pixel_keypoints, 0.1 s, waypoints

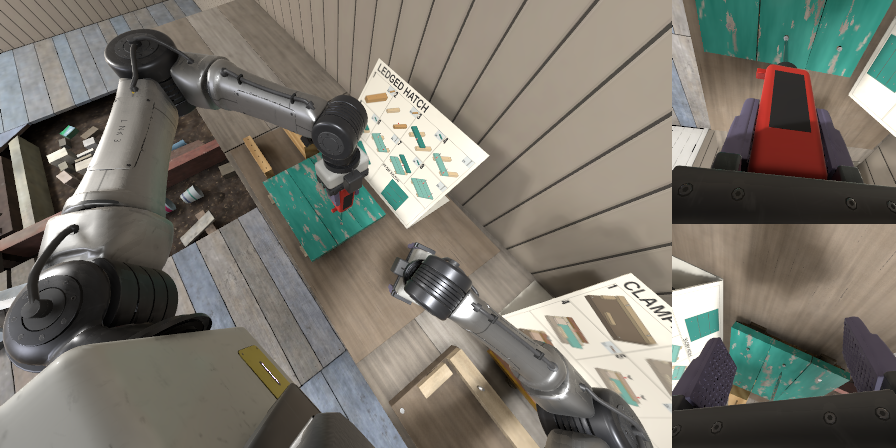R 164 105 516, 6 6 100, -44 90 -3, 94. L 17 -74 513, 6 46 89, 84 -51 21, 42. Base. Head 41 68. Camera 709, 0 -38 -93

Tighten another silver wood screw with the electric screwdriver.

R588582498 L504405549514450536497465541 B500500500 E498500
